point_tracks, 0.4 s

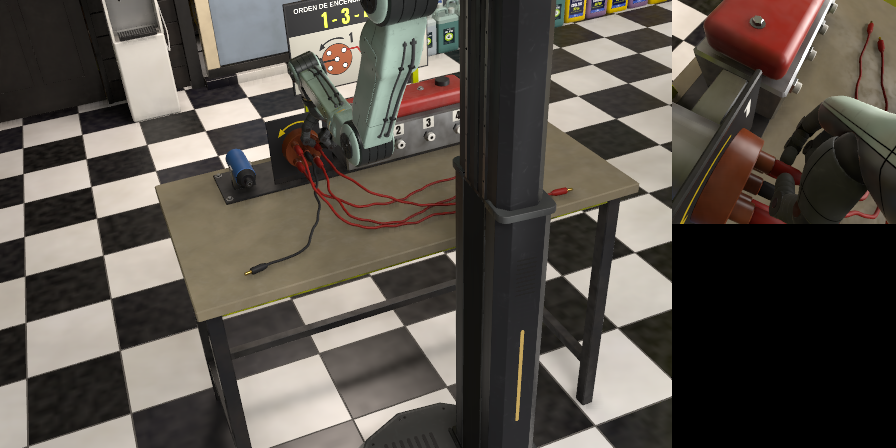R -55 -206 2038, -37 75 55, 90 14 41, 2, tips 20 41 128, 26 71 131, 8 54 76, -13 52 67. Base. Camera 1074, -9 -83 -55
0: (331.1, 110.5, 1.972)
1: (311.2, 146.6, 2.033)
2: (318.6, 148.0, 2.042)
3: (0.020, 0.041, 0.128)
4: (0.026, 0.071, 0.131)
5: (0.008, 0.054, 0.076)
6: (-0.013, 0.052, 0.067)
base: (0.000, 0.000, 0.000)

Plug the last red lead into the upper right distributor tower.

0: (331.4, 111.3, 1.970)
1: (311.3, 147.4, 2.031)
2: (319.2, 149.0, 2.040)
3: (0.021, 0.040, 0.128)
4: (0.026, 0.072, 0.131)
5: (0.008, 0.053, 0.076)
6: (-0.013, 0.051, 0.067)
base: (0.000, 0.000, -0.001)
